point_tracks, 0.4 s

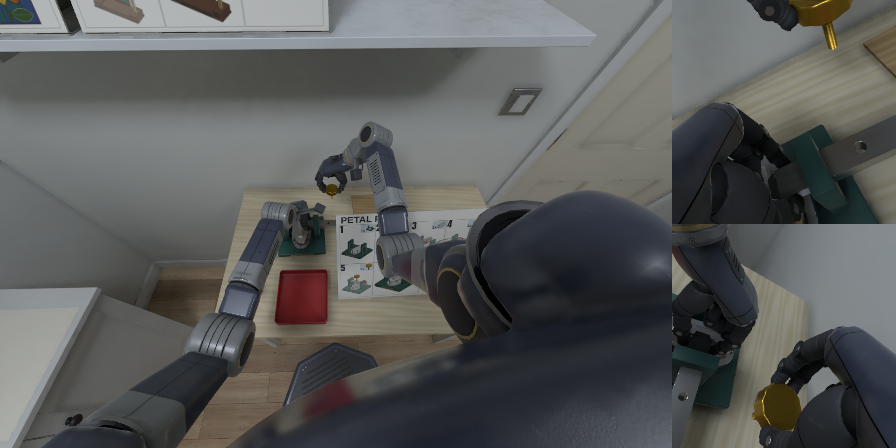R -14 -116 789, 0 55 84, -97 -20 13, 33, tips 14 23 124, 24 71 125, 6 72 125, -11 43 56, -22 41 51. L -97 -1 835, 21 56 80, 8 81 -59, 10, tips 14 -30 123, 16 -65 125, 7 -45 63, -10 -43 56, -22 -42 51. Base. Head -27 57. Camera 788, 0 -55 -84
0: (330.4, 160.1, 0.688)
1: (338.7, 189.4, 0.785)
2: (323.1, 186.5, 0.792)
3: (0.014, 0.023, 0.124)
4: (0.024, 0.071, 0.125)
5: (0.006, 0.072, 0.125)
6: (-0.011, 0.043, 0.056)
7: (-0.022, 0.041, 0.051)
10: (295.5, 201.1, 0.739)
11: (307.4, 226.4, 0.826)
12: (307.3, 219.4, 0.844)
13: (0.014, -0.030, 0.123)
14: (0.016, -0.065, 0.125)
15: (0.007, -0.045, 0.063)
16: (-0.010, -0.043, 0.056)
17: (-0.022, -0.042, 0.051)
base: (0.000, 0.000, 0.000)
head: (-0.472, 0.989)

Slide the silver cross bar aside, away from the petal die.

0: (330.5, 159.9, 0.688)
1: (336.5, 188.8, 0.786)
2: (325.4, 186.8, 0.791)
3: (0.018, 0.053, 0.114)
4: (0.022, 0.056, 0.121)
5: (0.006, 0.056, 0.120)
6: (-0.011, 0.043, 0.055)
7: (-0.021, 0.041, 0.052)
10: (296.5, 201.6, 0.741)
11: (306.3, 228.0, 0.827)
12: (306.4, 219.3, 0.849)
13: (0.014, -0.022, 0.124)
14: (0.015, -0.072, 0.125)
15: (0.007, -0.044, 0.064)
16: (-0.010, -0.041, 0.057)
